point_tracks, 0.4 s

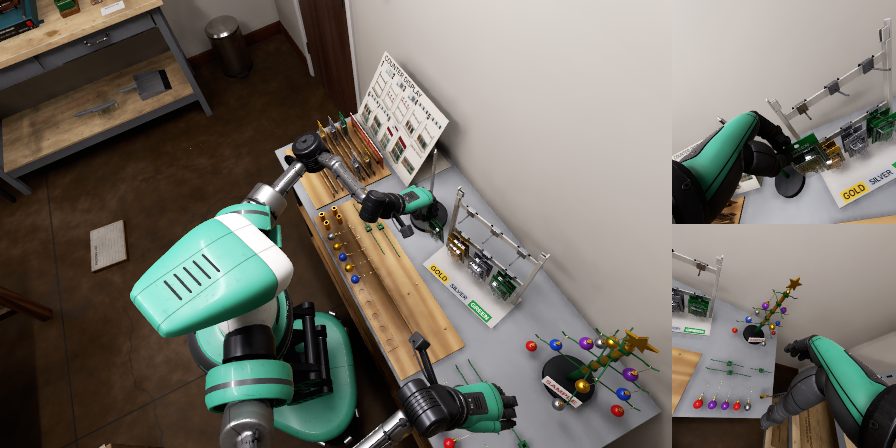R 254 335 779, 13 50 86, 98 -17 -5, 96, tips 15 -12 123, 21 106 124, 4 106 125, -13 107 122, -28 104 102. L 257 -21 1150, 43 42 80, -74 67 4, 0, tips 15 -41 124, 23 -53 125, 6 -53 125, -10 -43 56, -22 -42 51. Base. Camera 1301, -13 -50 -86
0: (481.2, 392.5, 0.676)
1: (439.6, 406.7, 0.782)
2: (501.6, 397.4, 0.776)
3: (0.015, -0.012, 0.123)
4: (0.021, 0.106, 0.124)
5: (0.004, 0.106, 0.125)
6: (-0.013, 0.107, 0.122)
7: (-0.028, 0.104, 0.102)
10: (416.2, 194.9, 1.054)
11: (425.3, 218.0, 1.151)
12: (430.7, 213.1, 1.150)
13: (0.015, -0.041, 0.124)
14: (0.023, -0.053, 0.125)
15: (0.006, -0.053, 0.125)
16: (-0.010, -0.043, 0.056)
17: (-0.022, -0.042, 0.051)
base: (0.000, 0.000, 0.000)

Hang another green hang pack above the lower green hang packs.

0: (481.5, 392.7, 0.676)
1: (439.8, 406.8, 0.782)
2: (501.8, 397.5, 0.776)
10: (442.6, 223.0, 1.009)
11: (450.7, 243.7, 1.105)
12: (456.2, 238.5, 1.104)
13: (0.016, -0.055, 0.119)
14: (0.022, -0.047, 0.123)
15: (0.005, -0.047, 0.122)
17: (-0.021, -0.042, 0.051)
